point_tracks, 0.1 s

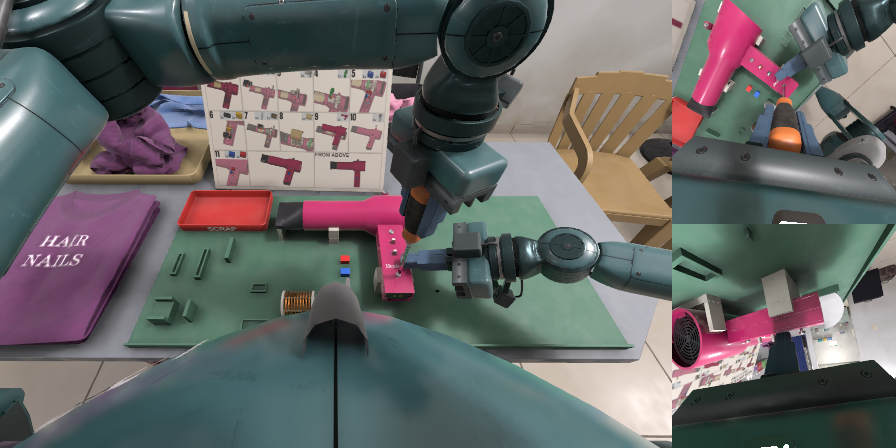R 124 62 480, -86 10 51, -27 76 -60, 0. L 102 -9 352, 1 62 79, 42 71 -56, 29. Base. Head 0 52. Camera 508, 0 -62 -78
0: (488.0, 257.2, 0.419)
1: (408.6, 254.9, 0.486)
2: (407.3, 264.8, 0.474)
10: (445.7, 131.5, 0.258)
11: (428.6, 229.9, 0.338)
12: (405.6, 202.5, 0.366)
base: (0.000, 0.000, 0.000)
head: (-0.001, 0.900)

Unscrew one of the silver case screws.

0: (487.8, 257.9, 0.421)
1: (408.9, 256.0, 0.488)
2: (407.6, 265.8, 0.476)
10: (444.4, 133.6, 0.261)
11: (420.7, 222.3, 0.349)
12: (411.4, 211.1, 0.361)
